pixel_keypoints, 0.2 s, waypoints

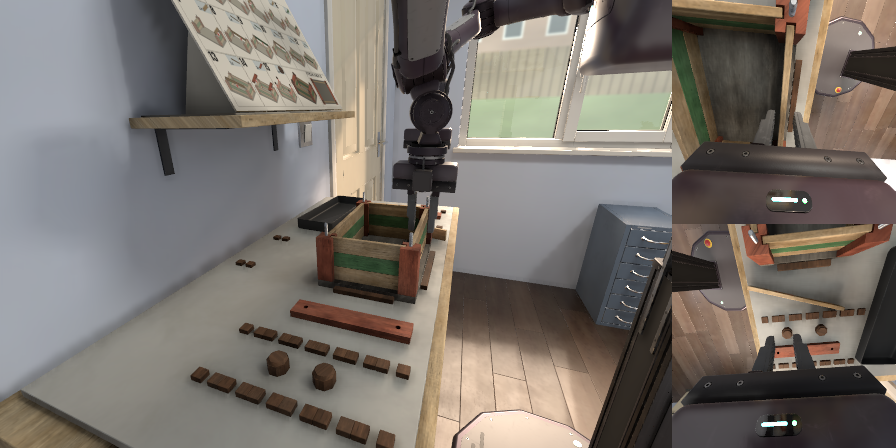R 231 -124 813, 2 94 34, -93 -11 36, 26. L 167 1 611, 3 94 35, 93 11 -36, 26. Camera 323, -3 -94 -34

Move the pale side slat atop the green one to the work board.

R591357499596429500578427500 L587412504595505504571501503
